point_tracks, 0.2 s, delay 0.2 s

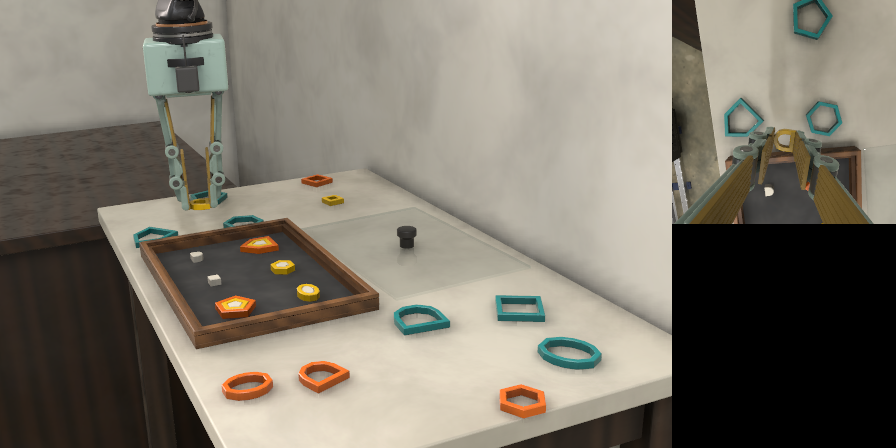R -218 -51 1338, 4 94 33, 98 -10 16, 30. Camera 459, -3 -94 -33
0: (190.1, 116.4, 1.299)
1: (181.6, 192.3, 1.334)
2: (213.2, 189.4, 1.342)

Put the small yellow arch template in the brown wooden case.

0: (189.7, 118.6, 1.276)
1: (185.9, 193.4, 1.322)
2: (207.1, 195.5, 1.307)
